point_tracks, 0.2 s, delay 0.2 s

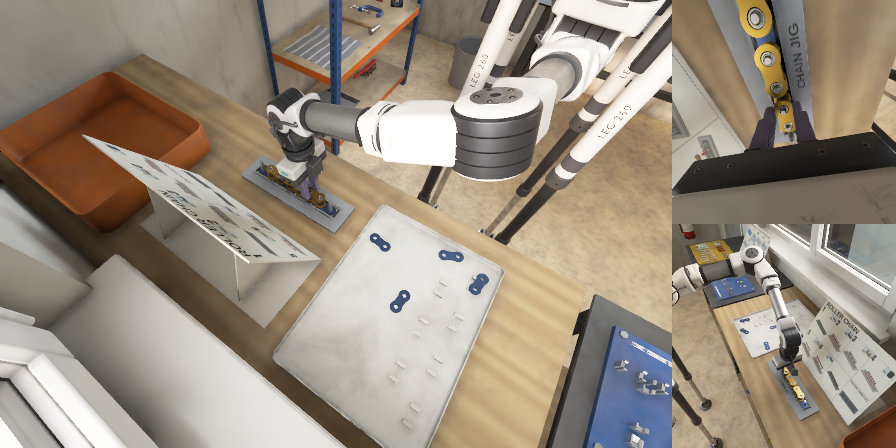R -64 -85 769, 11 56 82, 58 -71 41, 25. Base. Camera 1473, 0 -51 -86
0: (299.2, 151.6, 0.670)
1: (303.4, 194.4, 0.760)
2: (314.5, 182.3, 0.778)
base: (0.000, 0.000, 0.000)

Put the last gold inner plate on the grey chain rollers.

0: (300.3, 153.3, 0.672)
1: (307.7, 192.2, 0.767)
2: (312.7, 186.7, 0.775)
